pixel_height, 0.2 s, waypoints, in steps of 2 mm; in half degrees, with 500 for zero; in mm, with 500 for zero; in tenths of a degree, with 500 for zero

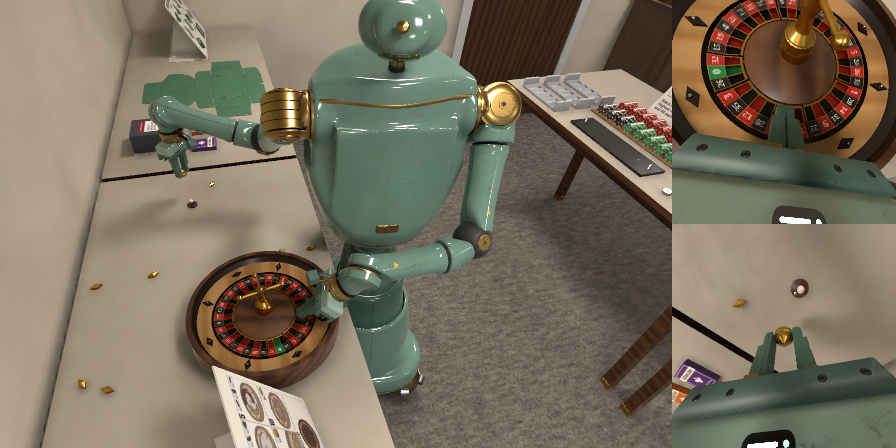R -466 816 1098, 0 100 1, -35 1 -94, 25. L -58 860 605, -66 75 2, 3 1 100, 0. Base. Camera 1754, 2 68 73, 100 -3 0

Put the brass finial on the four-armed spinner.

R178175478499482500476 L302311447500500500499 B500500500
